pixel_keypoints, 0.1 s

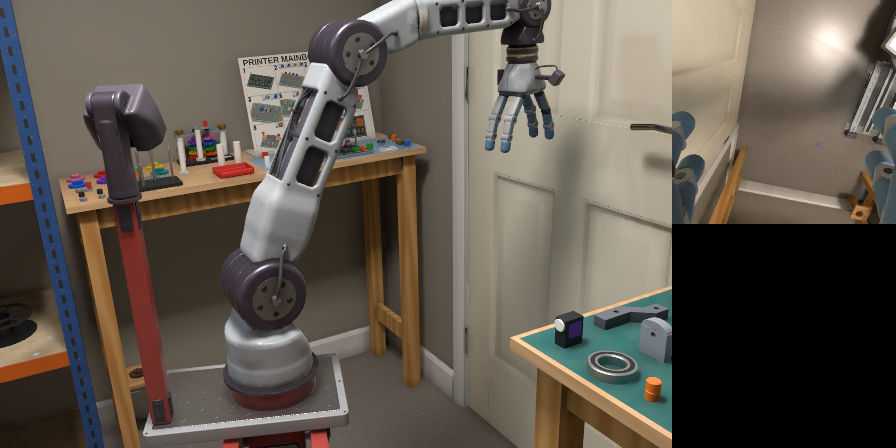R 370 -172 1294, 7 95 32, -76 26 -59, 126, tips 19 -73 147, 18 73 146, -18 73 147, -18 -73 147. Base. Camera 1272, -6 -95 -32

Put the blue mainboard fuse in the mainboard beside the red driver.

R683296505t500501500i500500500m500500500r500500500 B500500500
